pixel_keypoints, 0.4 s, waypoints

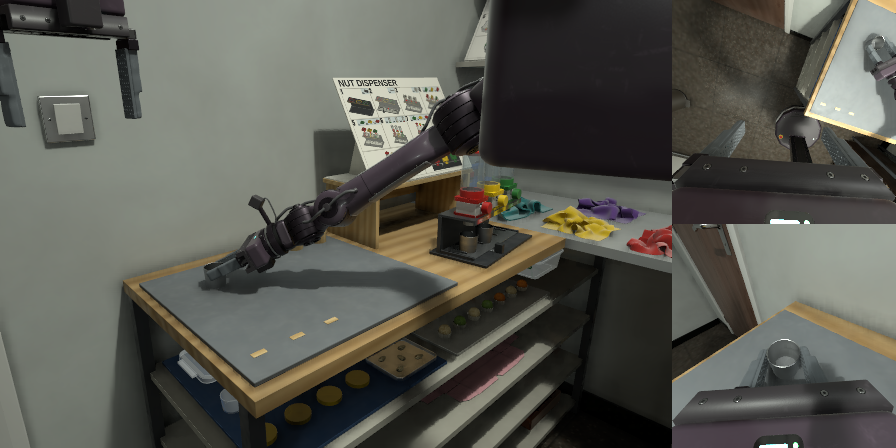R -246 93 946, -88 43 17, 4 -30 95, 45. L -269 -118 474, 1 96 30, 57 -25 78, 110. Base. Camera 411, -1 -96 -30

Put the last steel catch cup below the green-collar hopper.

R444513480390559484398543479 L222143501 B500500500
